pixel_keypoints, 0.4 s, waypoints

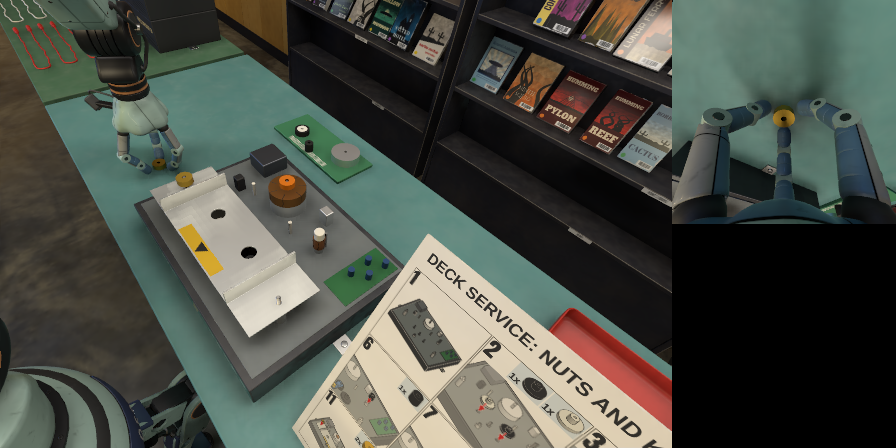R -359 -126 723, -7 66 75, 67 -52 52, 35, tips 0 -25 146, 22 13 147, -22 13 147. Base. Camera 1295, 6 -66 -75

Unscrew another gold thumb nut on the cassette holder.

R279235350289349364322329375t500500500i501500500m499500500
